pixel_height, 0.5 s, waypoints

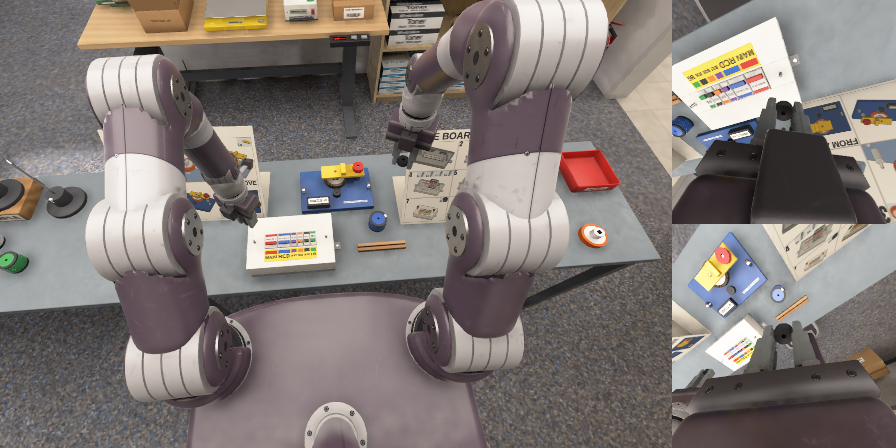R 158 575 468, 1 100 0, 93 0 -37, 25. L -235 739 397, 1 100 0, -90 1 43, 23. Base. Camera 906, 0 89 46, 100 0 0

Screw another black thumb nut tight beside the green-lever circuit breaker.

R403159331499499501475 L247219168500500500478 B467545500
